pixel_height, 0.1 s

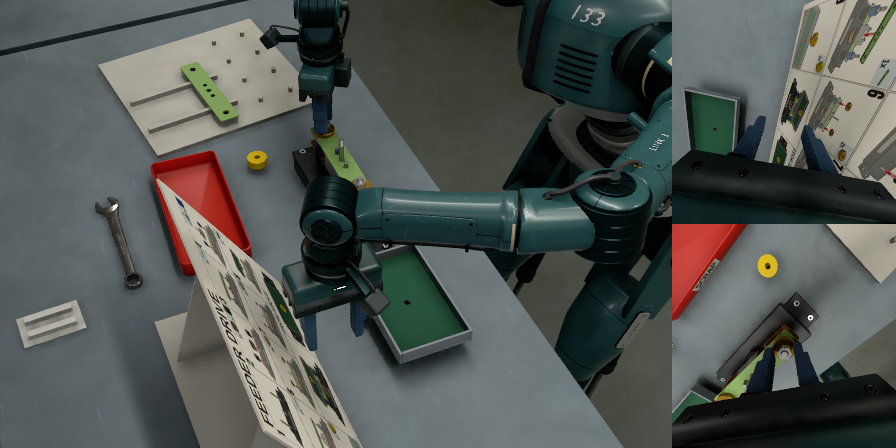R -40 1012 1300, 1 100 0, 19 0 98, 26. L -21 978 828, 0 100 1, -93 0 -37, 50. Base. Camera 1128, -1 69 72, 100 2 0

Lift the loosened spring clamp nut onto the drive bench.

R323119116501560500500 L333331151 B500500500
